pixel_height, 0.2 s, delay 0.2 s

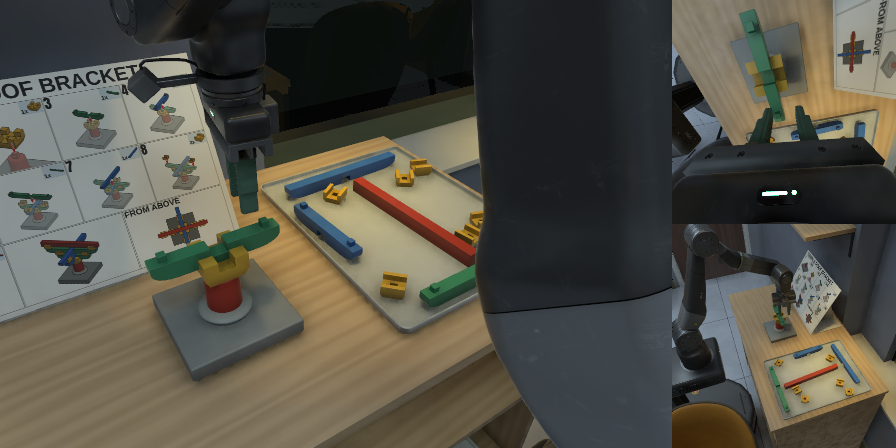R -106 315 510, 0 100 0, -43 0 90, 32. Base. Camera 488, 1 57 82, 100 -2 0

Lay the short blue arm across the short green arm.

R263180172500535500500 B500500500
